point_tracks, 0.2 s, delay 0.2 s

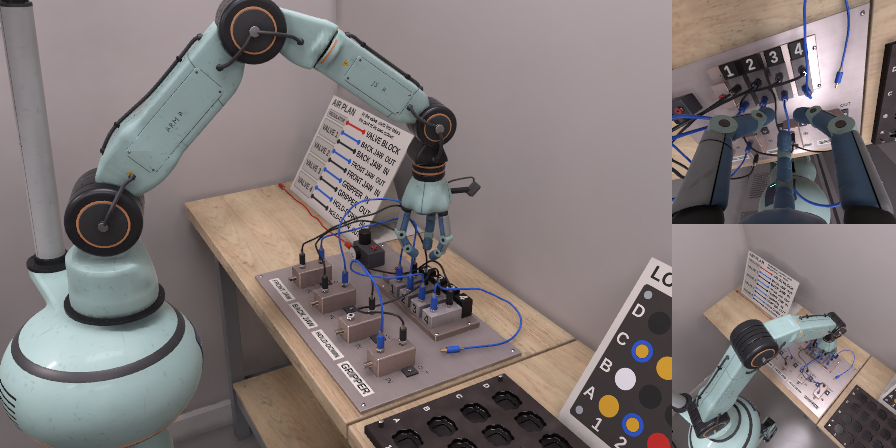R 170 47 1260, 2 90 44, -32 42 -85, 25, tips 0 -21 147, 18 11 147, -18 11 147. Camera 755, -2 -90 -44
0: (426.5, 189.8, 1.208)
1: (426.5, 242.4, 1.280)
2: (421.6, 253.3, 1.241)
3: (0.000, -0.021, 0.147)
4: (0.018, 0.011, 0.147)
5: (-0.018, 0.011, 0.147)

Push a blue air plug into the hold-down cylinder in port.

0: (433.6, 192.0, 1.186)
1: (430.7, 245.1, 1.259)
2: (431.5, 256.7, 1.219)
